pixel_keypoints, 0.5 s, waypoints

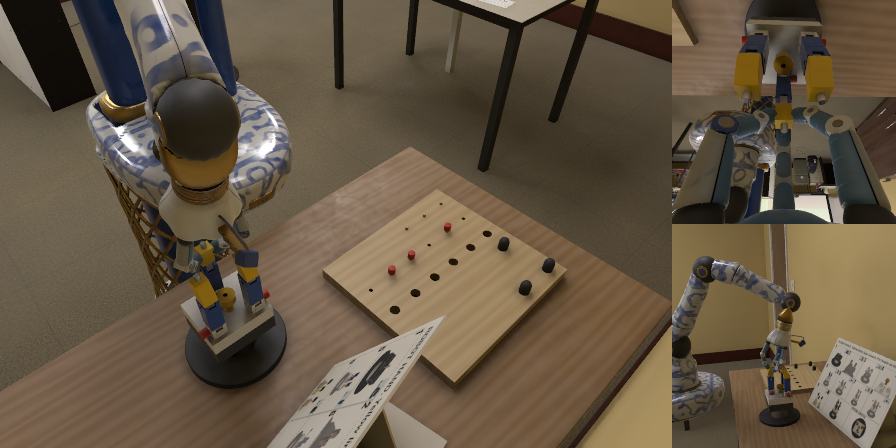R -178 30 672, -21 50 84, -96 6 -27, 15, tips 0 -17 146, 15 9 146, -11 6 144. Base. Camera 704, -2 -71 -71

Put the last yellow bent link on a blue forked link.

R366468509376538505360539511t500499500i499500500m501500500 B500500500
